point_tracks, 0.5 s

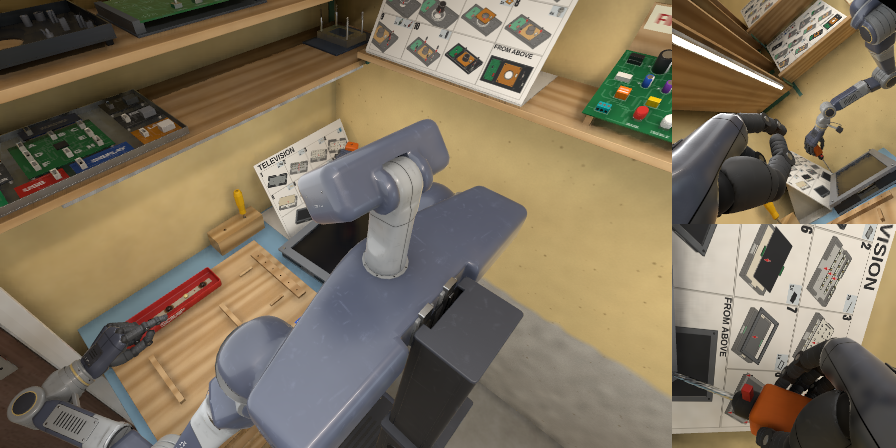R 50 -214 1347, 23 -17 96, -97 -15 20, 36, tips 19 21 124, 21 72 125, 3 72 126, -13 71 121, -28 85 110. L -420 259 847, 57 -6 82, -37 87 33, 0, tips 32 -78 95, 29 -110 121, 6 -40 64, -10 -38 59, -22 -38 54. Base. Camera 1828, -1 -69 -72
0: (341.9, 165.7, 1.232)
1: (356.0, 165.9, 1.342)
2: (341.3, 164.1, 1.353)
3: (0.019, 0.021, 0.124)
4: (0.021, 0.072, 0.125)
5: (0.003, 0.072, 0.126)
6: (-0.013, 0.071, 0.121)
7: (-0.028, 0.085, 0.110)
10: (95.9, 353.3, 0.749)
11: (152.5, 338.2, 0.850)
12: (154.3, 331.5, 0.843)
13: (0.032, -0.078, 0.095)
14: (0.029, -0.110, 0.121)
15: (0.006, -0.040, 0.064)
16: (-0.010, -0.038, 0.059)
17: (-0.022, -0.038, 0.054)
base: (0.000, 0.000, 0.000)

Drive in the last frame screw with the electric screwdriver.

0: (344.1, 164.9, 1.224)
1: (354.0, 164.5, 1.338)
2: (343.2, 163.6, 1.344)
3: (0.019, 0.058, 0.111)
4: (0.021, 0.049, 0.119)
5: (0.004, 0.061, 0.122)
6: (-0.012, 0.066, 0.120)
7: (-0.027, 0.085, 0.110)
10: (95.7, 353.7, 0.749)
11: (152.3, 338.5, 0.850)
12: (154.1, 331.9, 0.843)
13: (0.033, -0.078, 0.095)
16: (-0.010, -0.037, 0.059)
base: (0.000, 0.000, 0.001)
